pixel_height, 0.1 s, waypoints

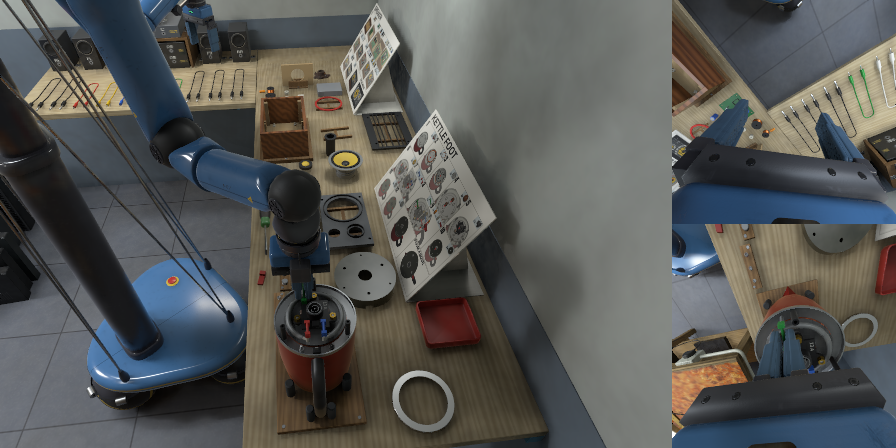R -60 620 457, 0 100 0, 100 0 8, 8. L -445 571 1440, 0 100 0, -80 0 60, 94. Base. Camera 841, 0 70 71, 100 0 0

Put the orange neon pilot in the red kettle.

R302281241499499500501 L204043270500501500500 B500500500
